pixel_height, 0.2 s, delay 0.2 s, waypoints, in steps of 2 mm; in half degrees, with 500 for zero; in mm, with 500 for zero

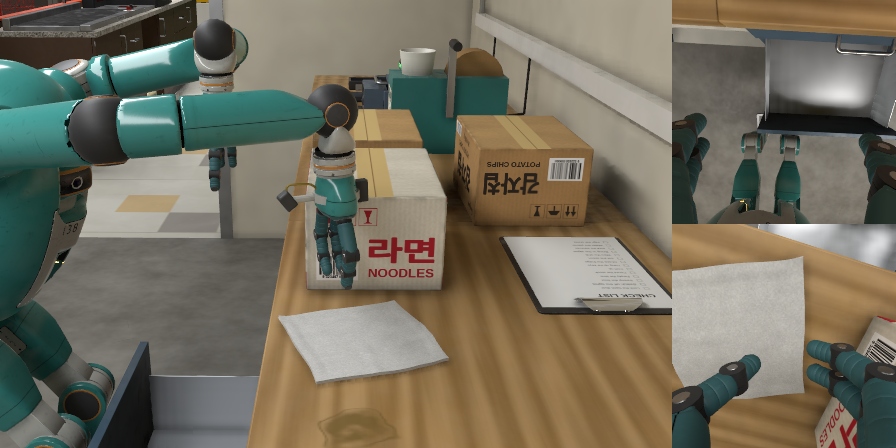R 8 448 1018, 6 100 -2, -31 3 95, 39, tips 0 -29 146, 12 27 146, -12 27 146. L -209 393 1346, 0 100 0, 0 0 -100, 126, tips 0 75 145, 12 -74 147, -12 -74 147. Camera 1387, 0 35 94, 100 0 0

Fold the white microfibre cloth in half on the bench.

R342296444498501504501t500500499i500501500m500501500 L220170497
